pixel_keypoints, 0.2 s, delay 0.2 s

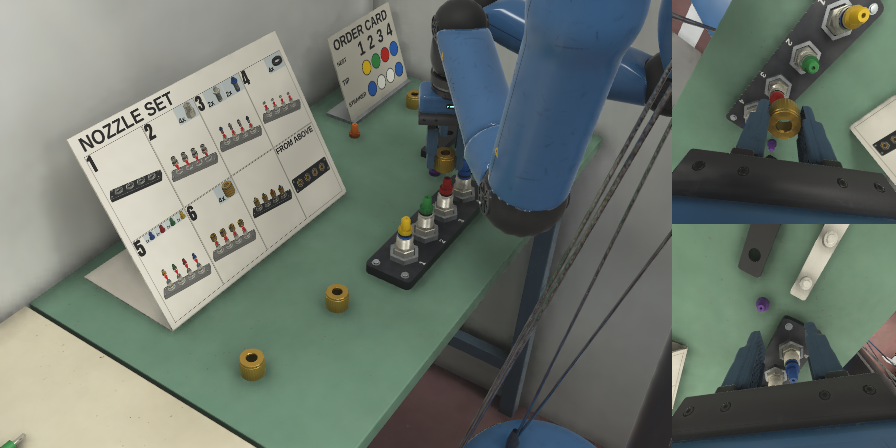R 214 -168 1357, 0 79 62, 100 -3 4, 46. L 171 -103 1237, -1 79 62, -100 -5 5, 33. Base. Camera 812, 1 -79 -62

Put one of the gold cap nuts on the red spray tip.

R629259500 L619307511597406510625408510 B500500500
